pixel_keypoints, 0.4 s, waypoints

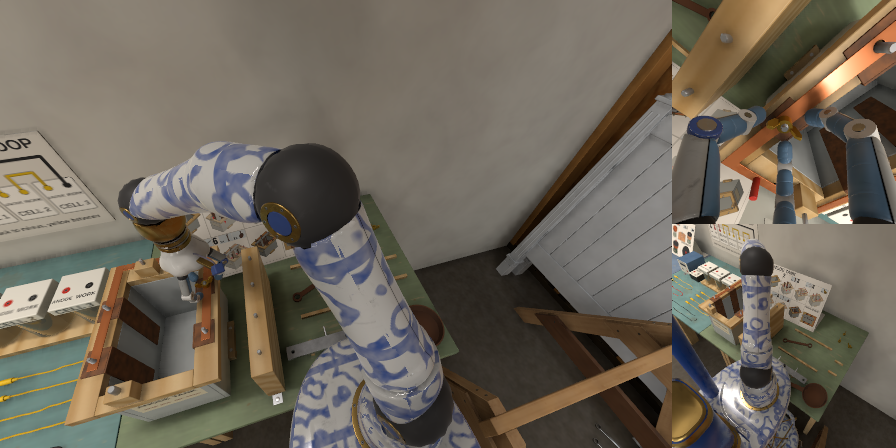R -300 131 621, 0 67 74, -83 41 -37, 45, tips 0 -30 146, 25 19 147, -25 16 147. Base. Camera 773, 0 -67 -74

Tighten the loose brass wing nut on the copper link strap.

R347537502373567513364601489t500499500i501495500m499499500 B500500500
